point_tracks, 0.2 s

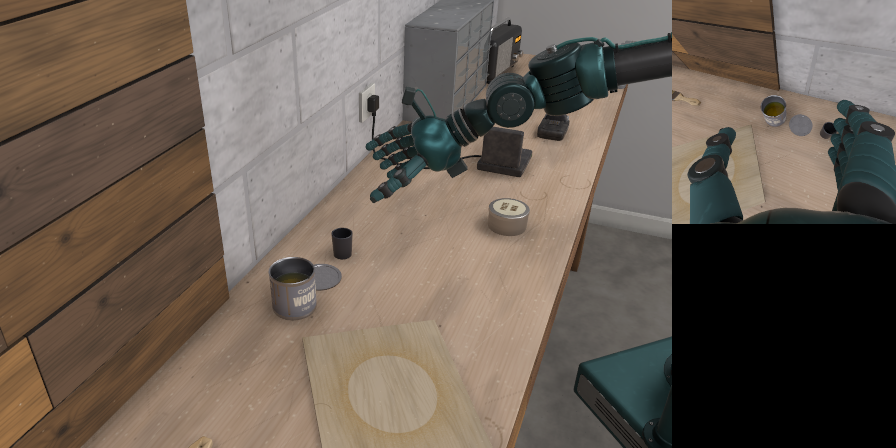R 81 -86 1127, -80 46 40, 13 -52 85, 120, tips 0 -70 144, 35 68 147, 12 68 147, -12 68 147, -35 68 147. Camera 799, -3 -85 -53
0: (440.1, 139.2, 1.080)
1: (378.5, 193.0, 1.068)
2: (383.7, 156.8, 1.187)
3: (0.000, -0.070, 0.144)
4: (0.035, 0.068, 0.147)
5: (0.012, 0.068, 0.147)
6: (-0.012, 0.068, 0.147)
7: (-0.035, 0.068, 0.147)

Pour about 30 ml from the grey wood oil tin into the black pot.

0: (410.8, 158.7, 1.091)
1: (352.1, 215.3, 1.083)
2: (361.2, 177.5, 1.202)
3: (0.000, -0.071, 0.144)
4: (0.035, 0.069, 0.146)
5: (0.012, 0.069, 0.146)
6: (-0.012, 0.069, 0.146)
7: (-0.035, 0.069, 0.146)
